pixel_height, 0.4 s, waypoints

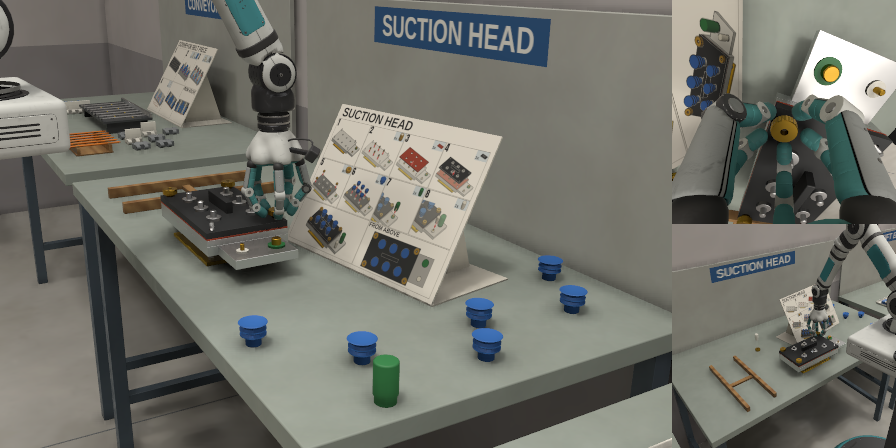R -112 424 1387, 0 100 0, -99 0 11, 38, tips 0 -27 146, 26 -8 146, 16 22 146, -16 22 147, -26 -8 146. Base. Camera 526, 0 31 95, 100 0 0

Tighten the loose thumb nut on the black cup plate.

R275207102500462500501t500500500i500500500m500501500r500499500l500500500 B500500500
